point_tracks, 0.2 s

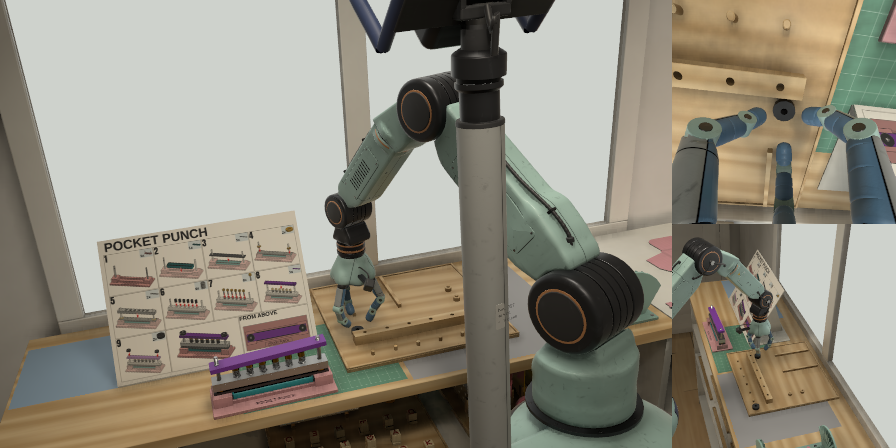R 43 199 1430, 7 92 38, -98 0 17, 42, tips 0 -29 147, 25 15 147, -25 14 147. Base. Camera 787, -7 -92 -38
0: (351.3, 264.8, 1.384)
1: (368.7, 314.5, 1.425)
2: (340.6, 313.9, 1.435)
3: (0.000, -0.029, 0.147)
4: (0.025, 0.015, 0.147)
5: (-0.025, 0.014, 0.147)
base: (0.000, 0.000, 0.000)

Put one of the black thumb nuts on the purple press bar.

0: (351.6, 269.0, 1.388)
1: (369.6, 318.2, 1.429)
2: (341.4, 317.9, 1.439)
3: (0.000, -0.029, 0.146)
4: (0.025, 0.014, 0.146)
5: (-0.025, 0.014, 0.146)
